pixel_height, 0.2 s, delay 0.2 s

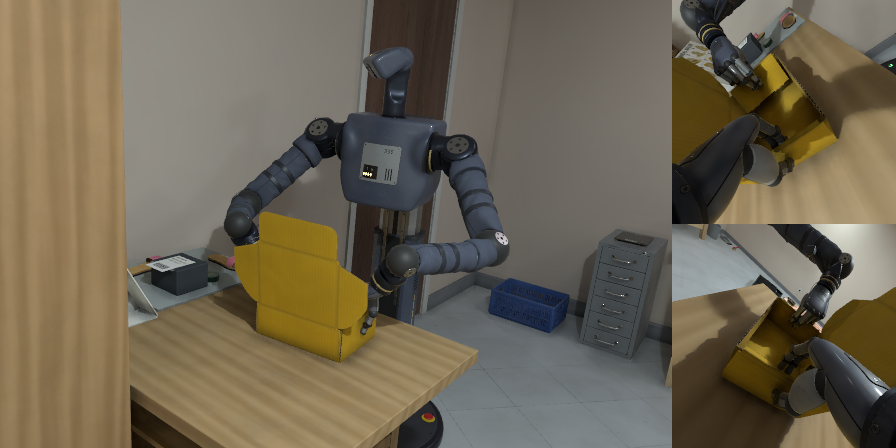R -97 594 1390, 16 98 -10, 84 -19 -51, 29, tips 15 27 123, 23 71 125, 6 71 125, -10 40 65, -21 39 59. L 100 609 1274, 2 100 -3, 86 -4 -51, 5, tips 16 -37 123, 23 -57 124, 6 -57 123, -10 -44 54, -22 -42 51. Base. Camera 661, 2 27 96, 100 -7 0

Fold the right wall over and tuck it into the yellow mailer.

R280299063503500505494t500503499i500498500m500497499r500500498l500500498 L358330046501500499495t501483493i499507497m500506498r500500501l501500500 B500500500
